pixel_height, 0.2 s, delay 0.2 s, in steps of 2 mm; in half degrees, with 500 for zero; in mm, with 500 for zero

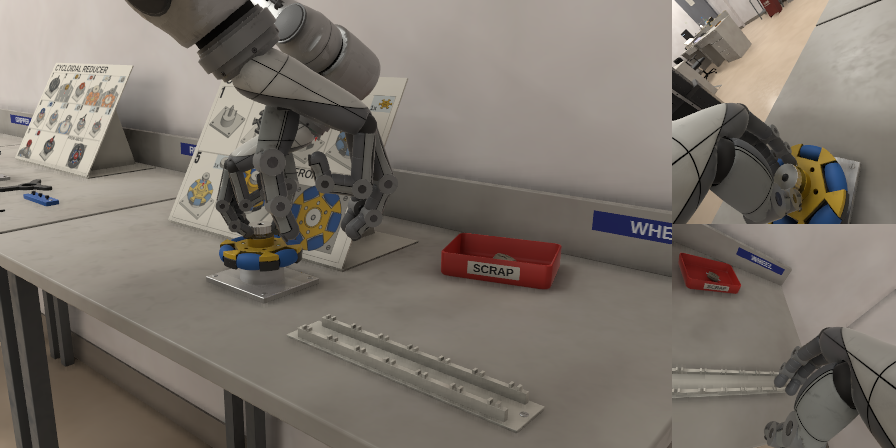R -13 146 540, 0 100 0, 98 0 21, 38, tips 14 23 134, 25 78 136, 7 78 135, -11 44 71. L -101 232 841, 0 100 -1, 100 0 9, 22, tips 15 -31 134, 26 -70 135, 6 -69 135, -12 -47 60. Camera 1114, 0 26 96, 100 0 0

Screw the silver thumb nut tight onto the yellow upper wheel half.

R320220484500500500501t500499500i500500500m500500500r500500500 L260224441502573500485t501483495i498508498m500507498r500500500
